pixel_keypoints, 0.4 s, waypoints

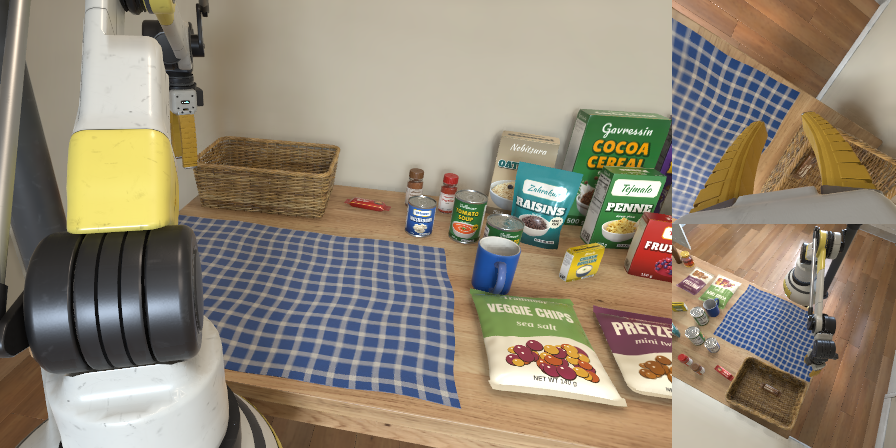R -347 -146 1048, -7 89 46, -52 -42 74, 54. Camera 1284, 5 -89 -46

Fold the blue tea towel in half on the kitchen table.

R340400550350479551341464543
